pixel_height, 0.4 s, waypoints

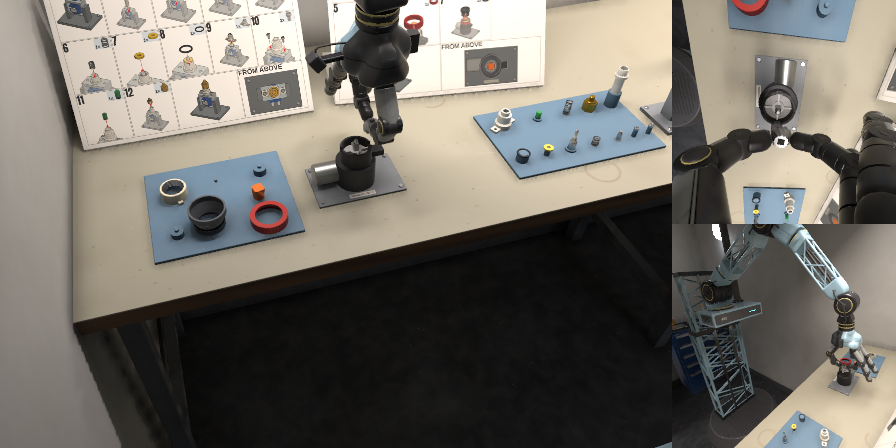R 53 587 772, -1 100 4, -33 -4 94, 21, tips 0 -27 159, 30 109 170, 0 18 161, -30 100 174. Base. Camera 693, 0 73 69, 100 0 0

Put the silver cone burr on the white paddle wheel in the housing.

R354129103499488501486t500506497i500498500m500490495r500498501 B500500500
